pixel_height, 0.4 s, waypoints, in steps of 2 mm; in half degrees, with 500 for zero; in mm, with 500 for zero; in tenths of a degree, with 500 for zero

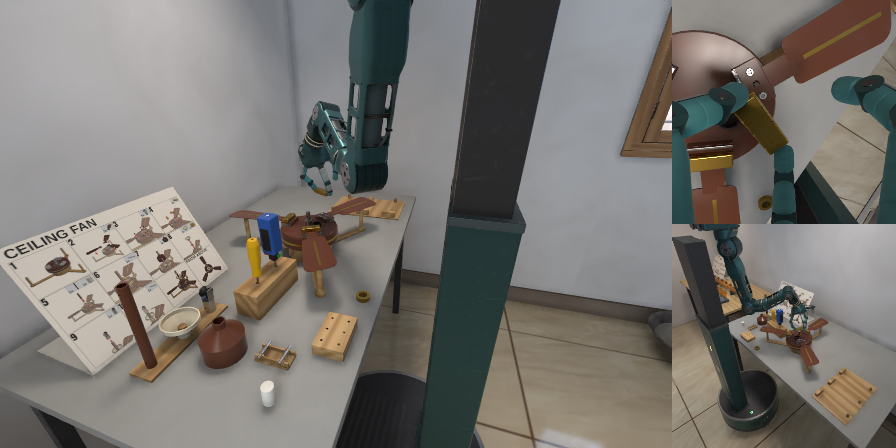R -45 300 981, 23 93 30, 96 -15 -25, 70, tips 0 -40 153, 43 25 152, -36 21 154. Base. Camera 1249, -1 41 91, 100 3 0

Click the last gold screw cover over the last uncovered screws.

R328199444497511497485t500505499i500500500m508495498 B500500500
